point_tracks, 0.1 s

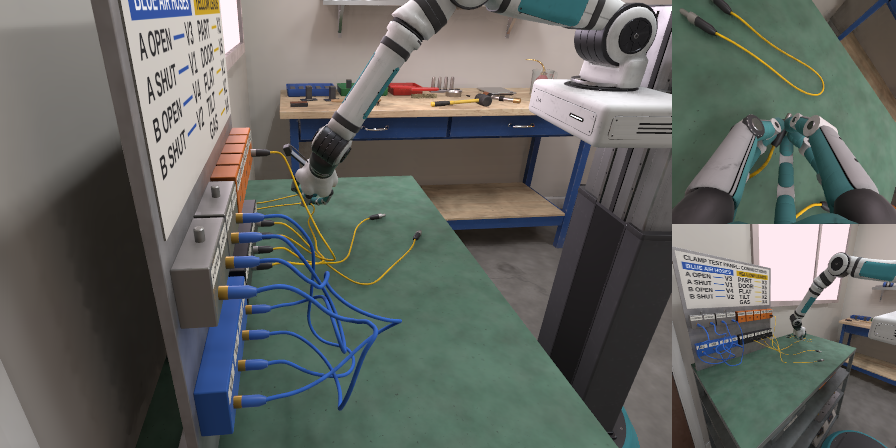R -73 -74 1161, -25 39 89, 97 13 22, 11, tips 0 -12 147, 12 -4 147, 7 10 147, -6 15 148, -14 -8 148. Base. Camera 520, 1 -90 -45
0: (317.5, 173.5, 1.055)
1: (302.2, 194.5, 1.158)
2: (313.4, 196.2, 1.165)
3: (0.000, -0.012, 0.147)
4: (0.012, -0.004, 0.147)
5: (0.007, 0.010, 0.147)
6: (-0.006, 0.015, 0.148)
7: (-0.014, -0.008, 0.148)
base: (0.000, 0.000, 0.000)

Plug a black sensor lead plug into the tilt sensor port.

0: (317.3, 182.6, 1.064)
1: (304.1, 202.9, 1.169)
2: (311.4, 203.9, 1.173)
4: (0.012, -0.004, 0.146)
5: (0.007, 0.009, 0.147)
6: (-0.007, -0.001, 0.142)
7: (-0.006, 0.005, 0.142)
